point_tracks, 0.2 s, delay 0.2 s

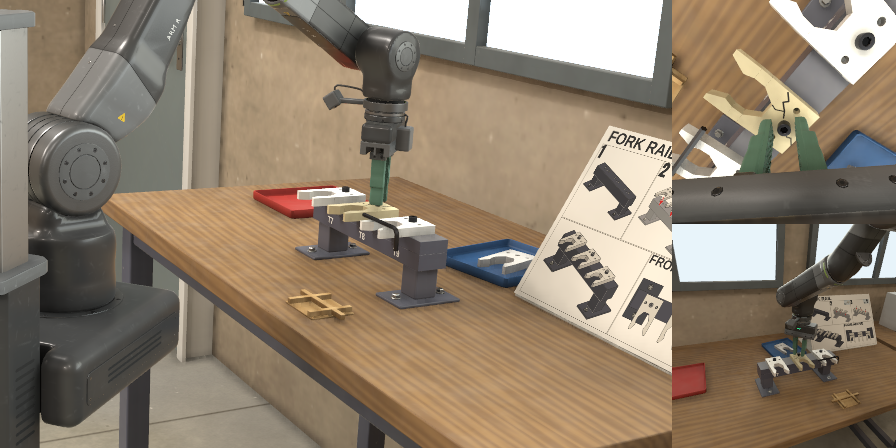R 67 -45 1772, -7 97 25, 25 -23 94, 21. Base. Camera 529, 6 -97 -25
0: (383.4, 119.4, 1.742)
1: (374.8, 197.1, 1.753)
2: (380.4, 191.9, 1.791)
base: (0.000, 0.000, 0.000)

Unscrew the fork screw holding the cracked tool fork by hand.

0: (383.8, 119.4, 1.742)
1: (366.5, 194.9, 1.763)
2: (388.9, 193.8, 1.782)
